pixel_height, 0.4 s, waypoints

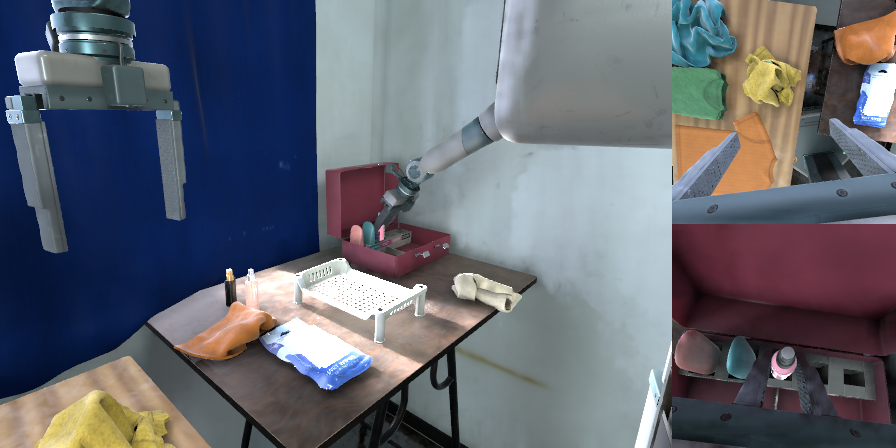R 146 380 1304, -41 82 40, 70 0 72, 32. L -233 118 426, 0 100 0, 49 0 87, 128. Base. Camera 461, 0 27 96, 100 -1 0

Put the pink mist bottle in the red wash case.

R378231069500500500495 L122221343500500500500 B500500500
